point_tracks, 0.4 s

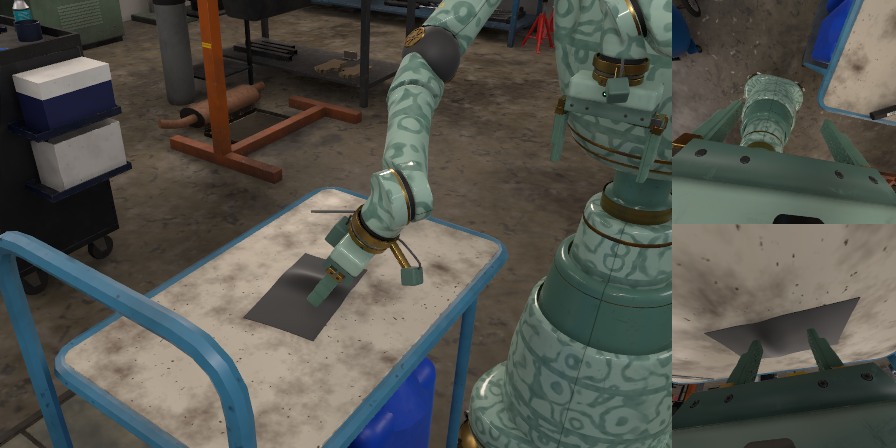R -13 92 955, -47 62 63, -44 46 -78, 63. L 376 -89 905, 0 86 51, -81 -29 50, 110. Camera 1353, 0 -86 -51
0: (366.3, 235.6, 0.880)
1: (338.3, 269.5, 0.988)
2: (313.8, 298.6, 0.923)
10: (615.9, 79.5, 0.844)
11: (552.6, 150.4, 0.938)
12: (645.3, 172.6, 0.872)

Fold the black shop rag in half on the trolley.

0: (366.8, 247.3, 0.890)
1: (338.4, 279.4, 0.997)
2: (314.3, 308.8, 0.933)
10: (615.8, 79.3, 0.844)
11: (552.4, 150.3, 0.938)
12: (645.1, 172.5, 0.873)
